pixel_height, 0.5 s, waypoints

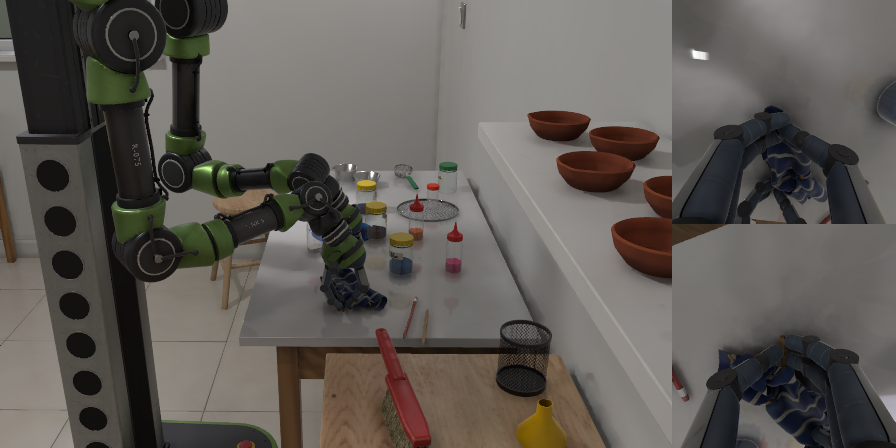R 11 712 1332, 0 100 0, -98 0 20, 1, tips 0 -10 144, 12 9 146, -12 8 146. L 8 692 1467, 0 100 0, 100 0 8, 0, tips 0 3 141, 12 -2 143, -12 -8 145. Base. Camera 728, 0 37 93, 100 1 0

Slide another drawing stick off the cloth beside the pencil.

R344303011500500500499t500504499i500498500m500498500 L342266035t500488493i500508496m500514493 B500500500
